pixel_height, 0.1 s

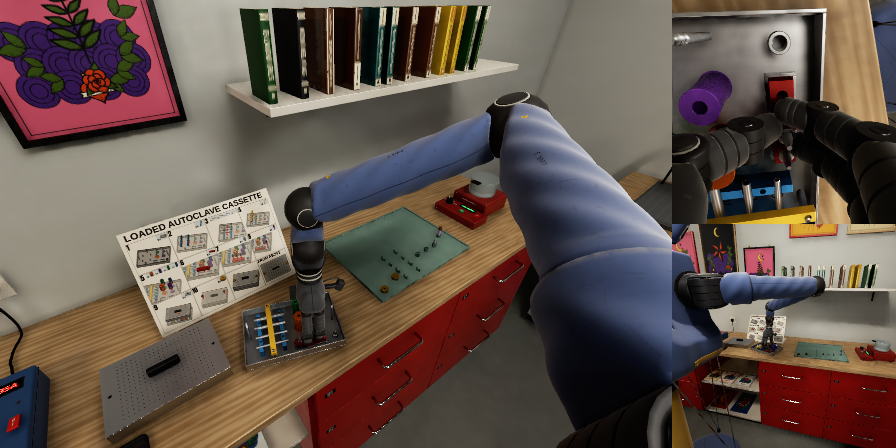R -63 703 489, 0 99 -13, 18 -13 -97, 0, tips 0 -13 176, 15 2 174, -15 14 178. Base. Camera 752, 0 59 81, 100 0 0

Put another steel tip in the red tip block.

R311331047t500509496i500499499m500485493 B500500500
